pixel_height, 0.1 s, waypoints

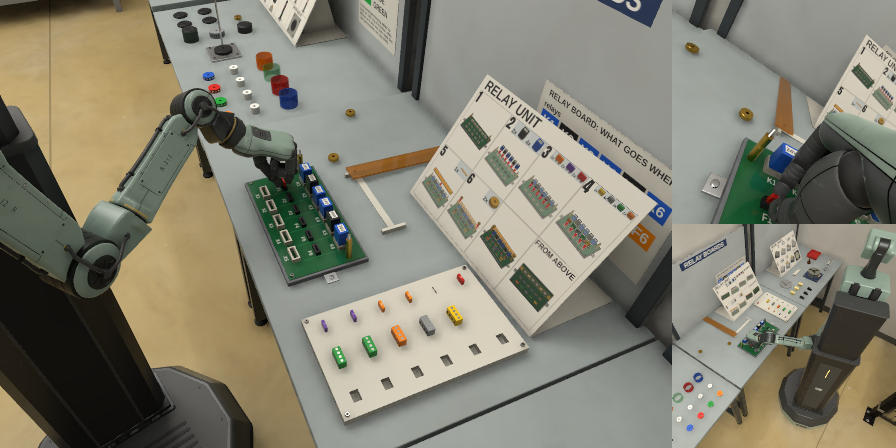R -123 742 889, 14 99 3, 97 -14 18, 0, tips 18 46 148, 22 67 150, 8 54 76, -13 52 67. Base. Camera 784, 0 71 71, 100 1 0

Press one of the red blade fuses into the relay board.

R282178041t501497500i500503499m500500500r500500500
